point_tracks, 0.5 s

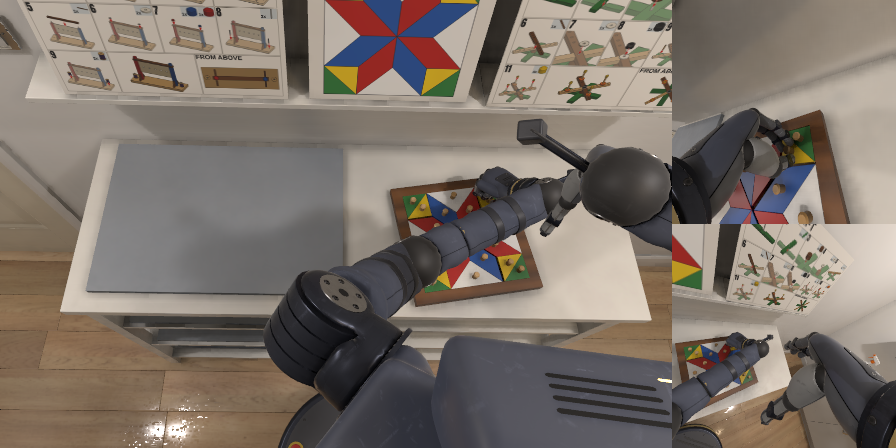R 322 -35 676, -3 41 91, 65 -69 33, 96, tips 15 -12 123, 21 106 124, 4 106 125, -13 107 122, -28 104 102. L 366 -62 1159, -3 41 91, 47 81 -35, 10, tips 15 -34 125, 24 -59 125, 6 -58 125, -10 -41 63, -21 -39 58. Base. Camera 1057, 3 -41 -91
0: (615.8, 149.9, 0.567)
1: (546.9, 226.6, 0.657)
2: (588.1, 170.5, 0.695)
3: (0.015, -0.012, 0.123)
4: (0.021, 0.106, 0.124)
5: (0.004, 0.106, 0.125)
6: (-0.013, 0.107, 0.122)
7: (-0.028, 0.104, 0.102)
10: (507.1, 170.9, 1.050)
11: (493.2, 201.7, 1.154)
12: (485.8, 191.9, 1.164)
13: (0.015, -0.034, 0.125)
14: (0.024, -0.059, 0.125)
15: (0.006, -0.058, 0.125)
16: (-0.010, -0.041, 0.063)
17: (-0.021, -0.039, 0.058)
base: (0.000, 0.000, 0.000)

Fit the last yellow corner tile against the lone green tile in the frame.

0: (615.7, 149.9, 0.567)
1: (546.9, 226.6, 0.657)
2: (588.1, 170.5, 0.695)
10: (507.1, 170.8, 1.050)
11: (494.6, 203.7, 1.152)
12: (484.4, 189.9, 1.166)
13: (0.015, -0.029, 0.125)
14: (0.024, -0.064, 0.125)
15: (0.006, -0.066, 0.126)
16: (-0.009, -0.040, 0.066)
17: (-0.021, -0.039, 0.059)
